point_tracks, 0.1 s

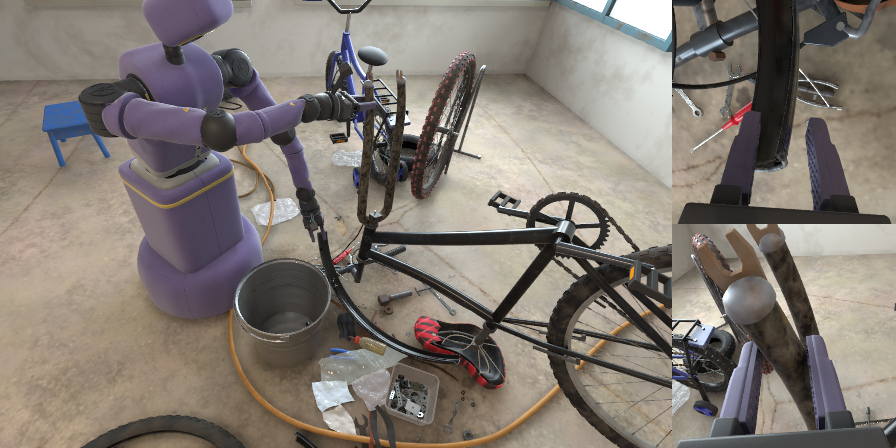R 81 -318 973, 85 -24 47, 50 65 -57, 28. L -63 49 1352, 23 86 46, -97 21 10, 30. Camera 1158, 3 -73 -68
0: (326.8, 105.5, 0.917)
1: (361.2, 96.8, 0.987)
2: (371.5, 105.4, 0.959)
10: (308.9, 207.5, 1.296)
11: (311.0, 237.9, 1.354)
12: (324.3, 235.1, 1.349)

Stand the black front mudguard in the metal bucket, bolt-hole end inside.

0: (326.9, 104.6, 0.912)
1: (364.7, 97.9, 0.973)
2: (368.9, 101.6, 0.962)
10: (309.4, 208.8, 1.298)
11: (311.6, 239.1, 1.356)
12: (324.9, 236.3, 1.351)
